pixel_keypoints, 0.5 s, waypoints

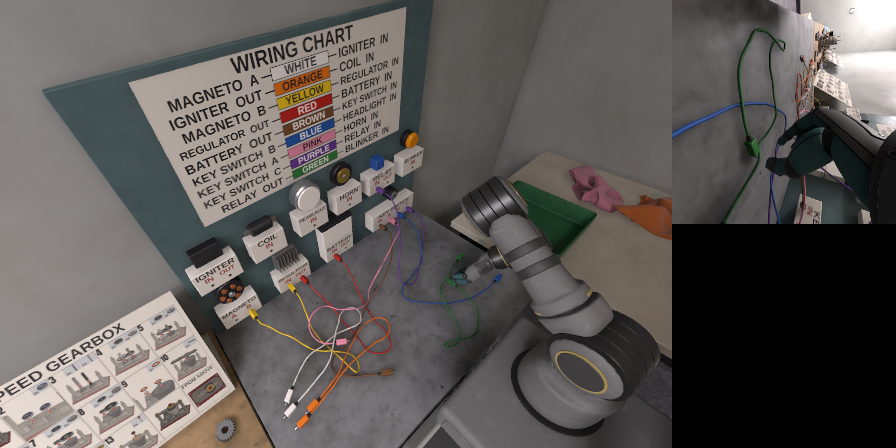R 353 149 890, -32 22 92, -80 46 -38, 12, tips 13 22 104, 13 57 105, 5 37 62. Base. Camera 800, -8 -72 -69

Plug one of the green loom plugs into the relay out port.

R647583535619581531612590531t500500500i500500500m500500500
